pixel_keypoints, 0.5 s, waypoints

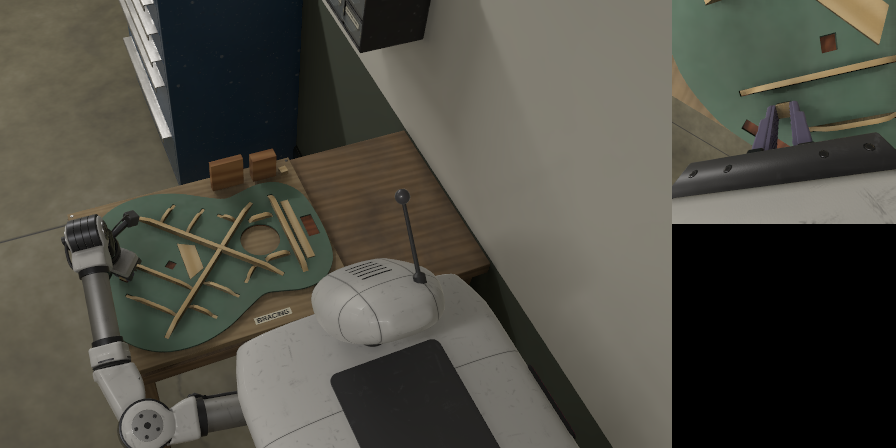R -444 102 1636, 4 37 93, 93 33 -18, 17. Base. Camera 1404, 7 -62 -78

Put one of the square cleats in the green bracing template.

R271544501284570500293575502 B500500500
